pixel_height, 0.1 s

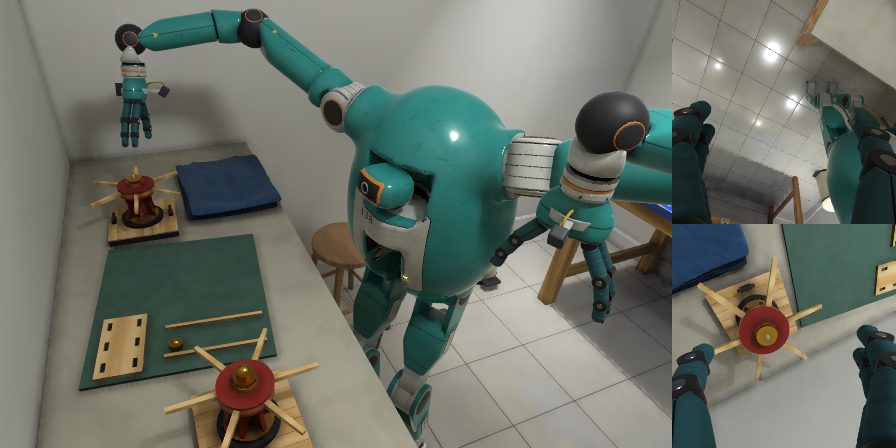R -485 521 1117, 0 96 -29, 7 -29 -95, 126, tips 0 -75 145, 12 74 147, -12 74 147. L 316 426 493, 0 100 0, -74 0 67, 126, tips 0 75 145, 12 -74 147, -12 -74 147. Base. Camera 792, 2 57 82, 100 -4 0

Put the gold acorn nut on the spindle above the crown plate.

R140143262493489498500t500500500i500500500m500500500 L547281367 B500500500
